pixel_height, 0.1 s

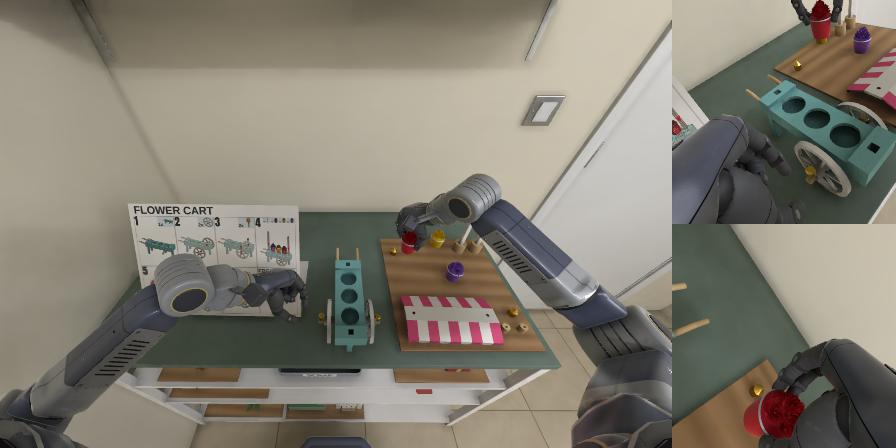R 197 445 443, 9 100 4, -39 0 92, 37, tips 15 17 124, 23 70 125, 6 69 126, -10 42 56, -22 42 51. L -81 472 257, 36 91 -18, -43 0 -90, 14, tips 15 -26 124, 15 -68 126, 7 -44 74, -10 -40 66, -22 -40 59. Base. Head 0 41. Camera 609, 0 66 75, 100 0 0

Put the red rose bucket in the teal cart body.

R400246168500486501485t501512498i499493499m500494498r500500500l500500500 L297308137500500500501t500500500i500500500m499500500r500500500l500500500 B500500500
